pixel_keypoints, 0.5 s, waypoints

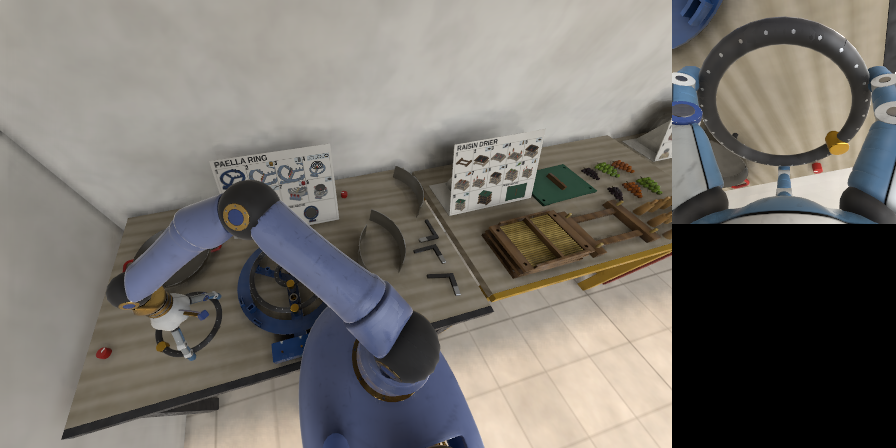R -410 278 691, -1 59 81, -61 64 -47, 142, tips 0 -92 140, 80 47 139, -80 47 139. Base. Camera 809, 0 -59 -81

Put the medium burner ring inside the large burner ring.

R383576525411564532385644510t500512505i484491507m517490508 B500500500
